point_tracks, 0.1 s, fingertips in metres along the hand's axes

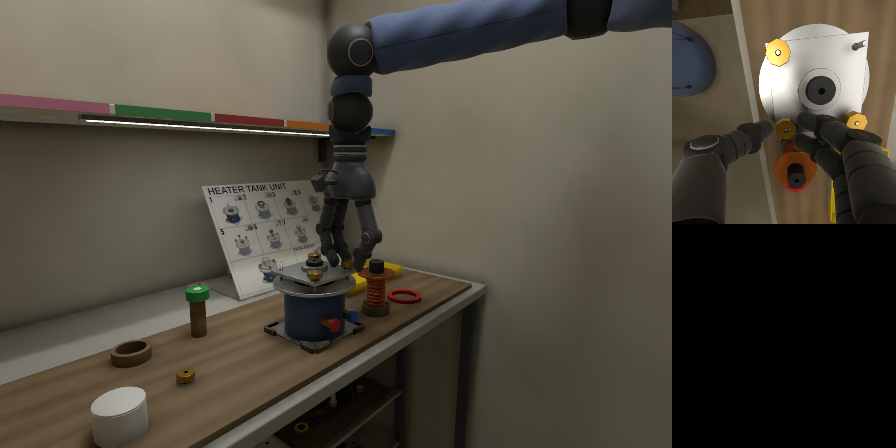R 24 62 742, 0 98 17, -63 -14 76, 27, tips 0 -26 176, 15 25 178, -15 24 178. Base. Camera 344, 1 -99 -17
0: (348.5, 192.0, 0.721)
1: (356.4, 258.6, 0.724)
2: (339.8, 253.6, 0.760)
3 thumb: (0.000, -0.026, 0.176)
4 index: (0.015, 0.025, 0.178)
5 middle: (-0.015, 0.024, 0.178)
base: (0.000, 0.000, 0.000)

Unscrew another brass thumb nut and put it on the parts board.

0: (348.3, 191.9, 0.720)
1: (354.7, 258.1, 0.727)
2: (341.1, 254.0, 0.756)
3 thumb: (0.000, -0.022, 0.176)
4 index: (0.015, 0.020, 0.178)
5 middle: (-0.015, 0.019, 0.178)
